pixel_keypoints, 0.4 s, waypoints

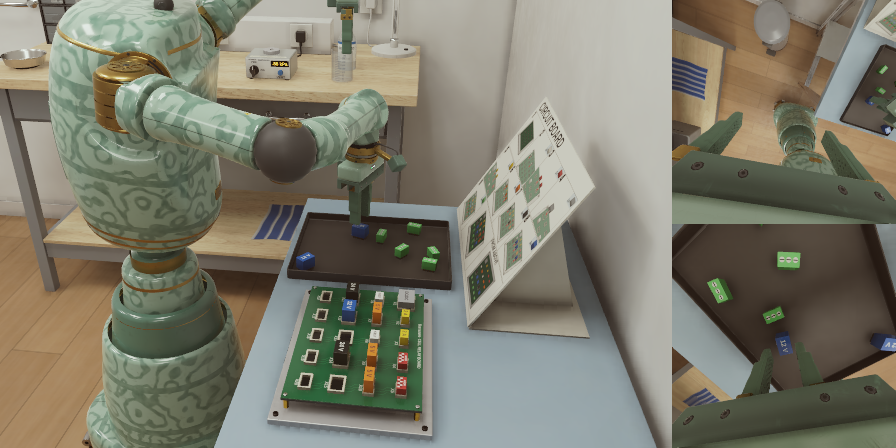R 48 -20 1287, -1 88 47, -47 41 -78, 32. L 26 -410 1456, 0 88 48, -4 48 -88, 110. Base. Camera 654, 0 -88 -48

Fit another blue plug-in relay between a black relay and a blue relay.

R524419508528492508517508509 L511147500 B500500500
